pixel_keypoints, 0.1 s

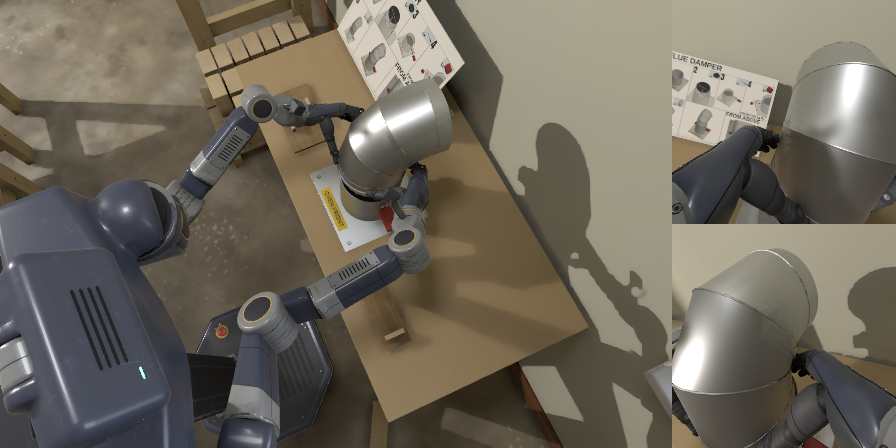R 124 -105 1034, -47 -37 80, 78 -60 18, 96, tips 15 -12 122, 21 105 124, 4 106 125, -13 106 122, -28 103 103. L 41 -190 1063, 58 68 45, -68 71 -20, 96, tips 14 13 123, 21 -106 124, 4 -106 125, -13 -107 122, -28 -103 103. Base. Camera 1967, -2 -30 -95

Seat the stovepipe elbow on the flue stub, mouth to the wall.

R583451500533448500568407499t504504501i504487504m500500500r500500500l500502500 L487317498502403499533356497t508482505i502515504m500501500r500501500l500498500 B500500500
